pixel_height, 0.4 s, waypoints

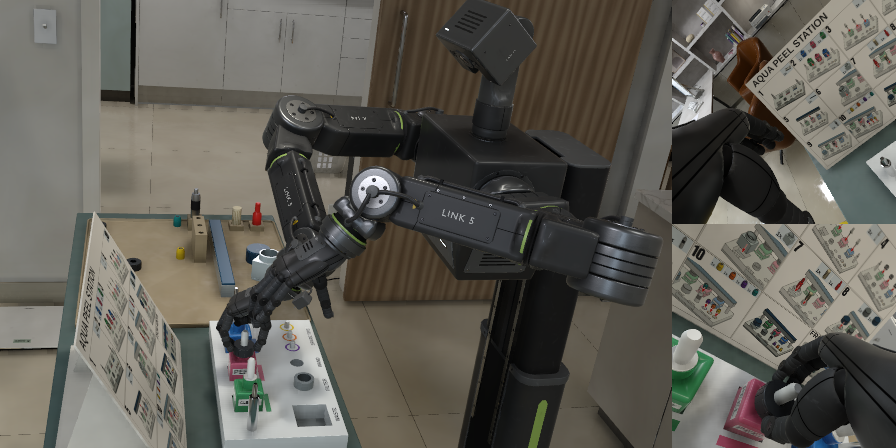R -73 739 1188, 0 100 0, -100 0 3, 29, tips 10 18 104, 21 60 105, 5 60 105, -8 34 47, -18 35 43. L 1 547 970, 0 100 0, 97 0 23, 81, tips 13 10 103, 18 -89 104, 3 -90 105, -11 -90 102, -24 -88 86. Base. Camera 836, 4 39 92, 99 -11 0

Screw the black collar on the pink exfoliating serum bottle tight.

R243344097501414500516t501492500i500507500m500508500r500499505l500498504 L291311289 B500500500
